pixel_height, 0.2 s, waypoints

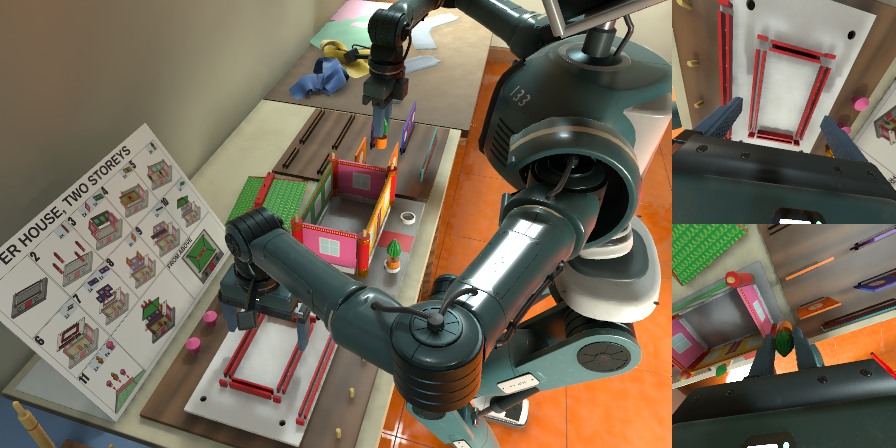R 94 572 972, -1 100 0, 44 0 90, 25. L -110 677 521, 0 100 0, -95 0 31, 110. Base. Camera 749, 0 65 76, 100 0 0

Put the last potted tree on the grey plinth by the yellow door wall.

R397134187500499499477 L267331073500500500500 B499500500
